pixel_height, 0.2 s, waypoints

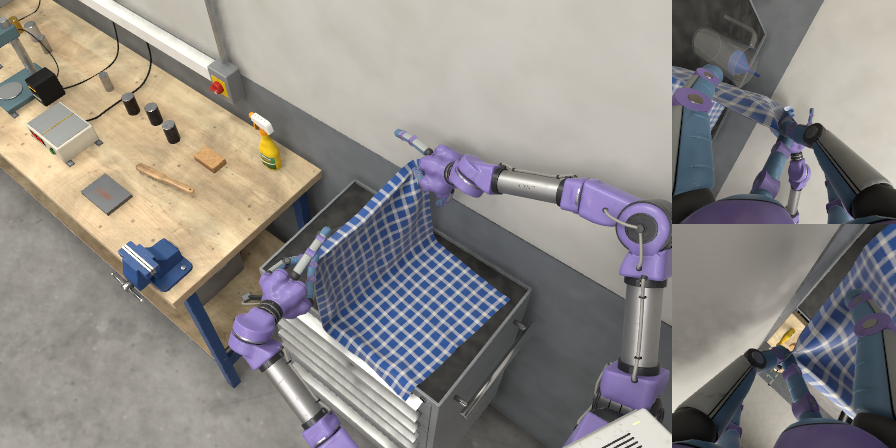R 131 1311 1130, -38 65 66, -80 13 -59, 0, tips 0 -8 181, 115 0 177, -1 9 183, -115 0 177. L -159 1305 844, 45 25 86, -81 -30 51, 0, tips 0 9 181, 115 0 177, -8 -2 180, -116 0 177. Camera 1640, -6 81 59, 100 7 0

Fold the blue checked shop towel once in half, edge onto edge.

R421171326498501499500t500517490i501500499m500473485r500500500 L312263331502503502501t500482489i500500500m508521487r500500500
